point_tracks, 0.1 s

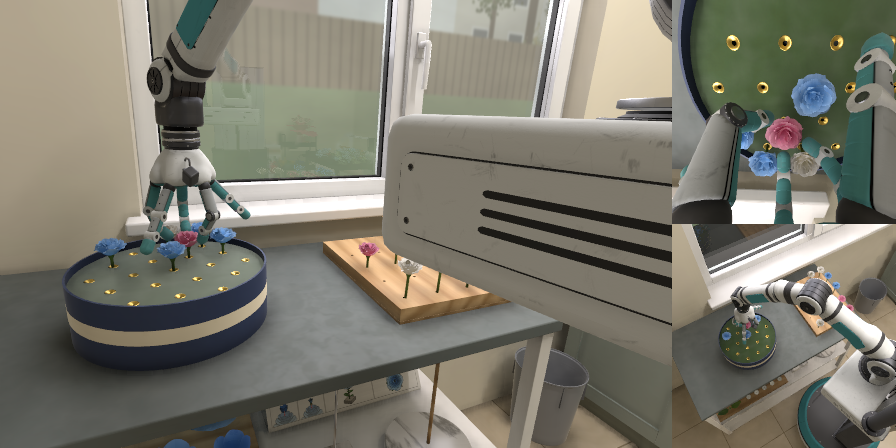R -264 15 694, -4 96 29, -89 -17 43, 49, tips 0 -32 147, 110 -36 132, 19 26 146, -19 26 147, -112 -36 130. Base. Camera 347, 3 -96 -28
0: (182.1, 164.0, 0.659)
1: (201.2, 234.9, 0.679)
2: (173.2, 228.0, 0.709)
3: (0.000, -0.032, 0.147)
4: (0.110, -0.036, 0.132)
5: (0.019, 0.026, 0.146)
6: (-0.019, 0.026, 0.147)
7: (-0.112, -0.036, 0.130)
base: (0.000, 0.000, 0.000)

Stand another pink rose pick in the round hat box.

0: (182.4, 161.2, 0.658)
1: (201.5, 232.3, 0.678)
2: (173.5, 225.5, 0.708)
3: (0.000, -0.033, 0.147)
4: (0.113, -0.037, 0.129)
7: (-0.112, -0.036, 0.131)
